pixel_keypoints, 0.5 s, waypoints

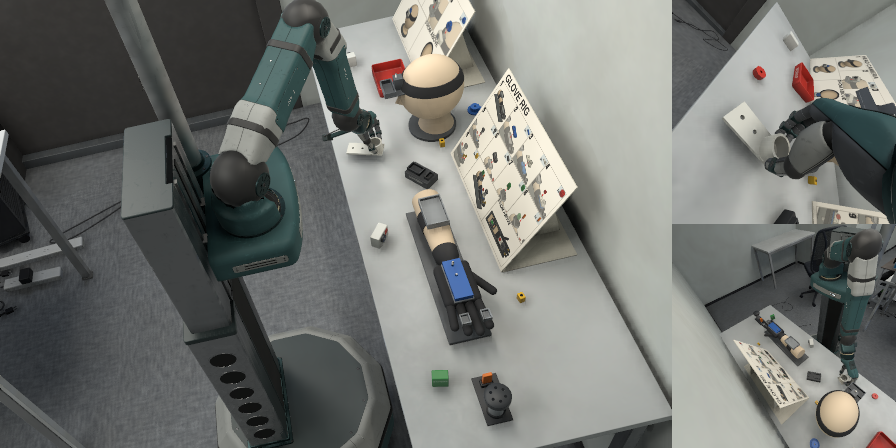R 110 -230 1879, 38 61 70, 15 -78 60, 32, tips 15 21 124, 24 69 125, 7 67 125. Base. Camera 1383, -13 -62 -78

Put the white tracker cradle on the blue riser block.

R544349392557410396562396391t502527493i498487497m500488495 B500500500
